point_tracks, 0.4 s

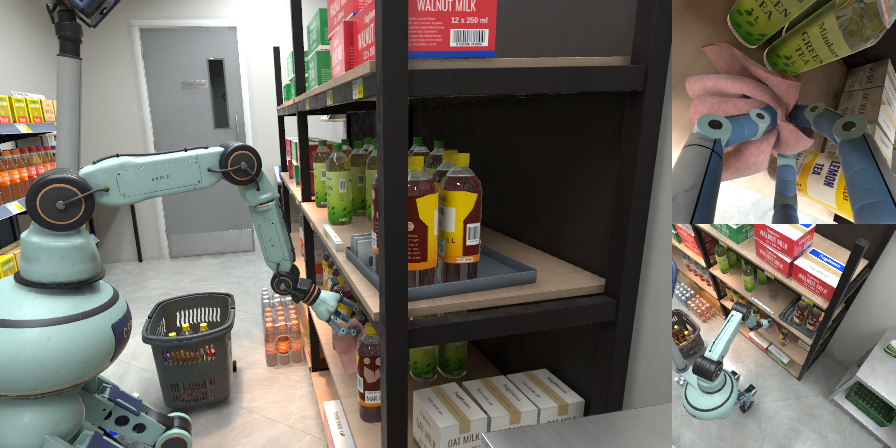R 63 292 1251, 81 56 18, 29 -11 -95, 12, tips 0 -12 146, 11 7 146, -13 11 146. Base. Camera 1204, -4 -97 -24
0: (322.8, 302.4, 1.230)
1: (354.9, 323.8, 1.267)
2: (358.6, 325.0, 1.236)
3: (0.000, -0.012, 0.146)
4: (0.011, 0.007, 0.146)
5: (-0.013, 0.011, 0.146)
base: (0.000, 0.000, 0.000)

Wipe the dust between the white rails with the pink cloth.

0: (295.4, 277.3, 1.210)
1: (329.3, 297.6, 1.255)
2: (331.2, 302.6, 1.211)
3: (0.000, 0.015, 0.127)
4: (-0.022, -0.013, 0.116)
5: (0.018, -0.010, 0.119)
